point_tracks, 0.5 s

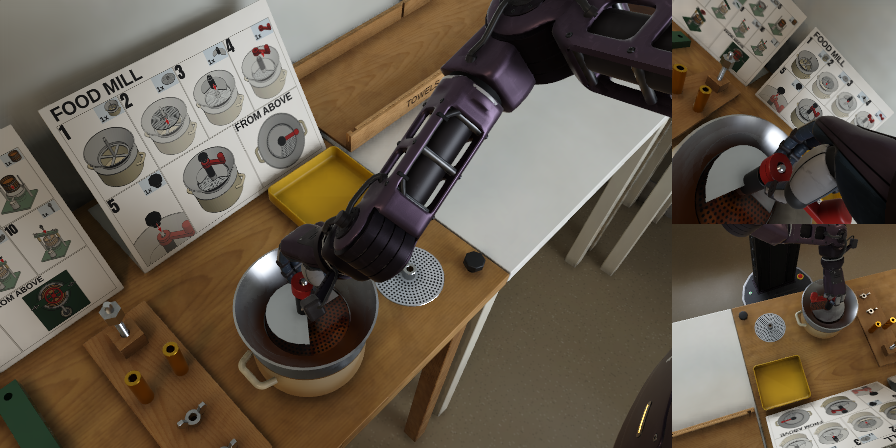R -39 76 725, 0 61 79, -69 -57 44, 21, tips 12 22 105, 20 58 105, 5 55 105, -9 36 47, -18 36 42. Base. Camera 804, 0 -61 -79
0: (300.1, 225.2, 0.629)
1: (315.6, 291.9, 0.716)
2: (294.1, 272.0, 0.734)
3: (0.012, 0.022, 0.105)
4: (0.020, 0.058, 0.105)
5: (0.005, 0.055, 0.105)
6: (-0.009, 0.036, 0.047)
7: (-0.018, 0.036, 0.042)
base: (0.000, 0.000, 0.000)

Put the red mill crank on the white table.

0: (298.9, 221.4, 0.622)
1: (310.8, 285.5, 0.711)
2: (296.9, 272.8, 0.723)
3: (0.015, 0.035, 0.101)
4: (0.019, 0.049, 0.103)
5: (0.006, 0.052, 0.104)
7: (-0.018, 0.035, 0.043)
